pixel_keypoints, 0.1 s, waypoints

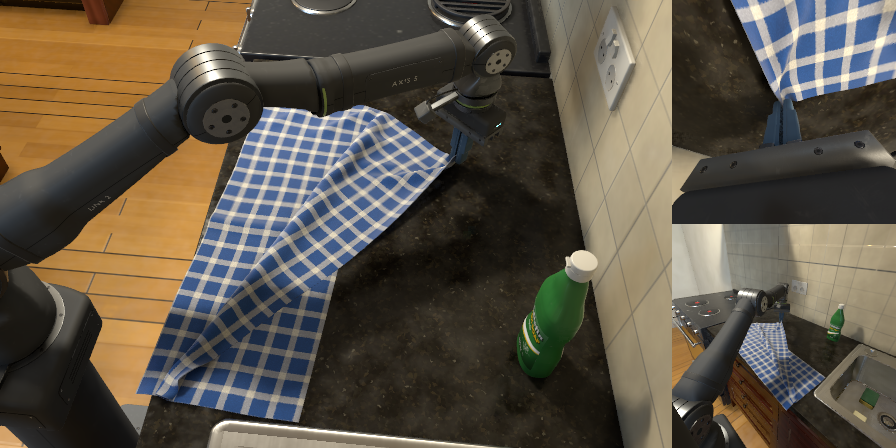R 215 -124 1082, -2 62 78, -66 -59 46, 2. Camera 790, 1 -63 -77

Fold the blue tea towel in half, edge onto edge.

R627292485618379487611371485
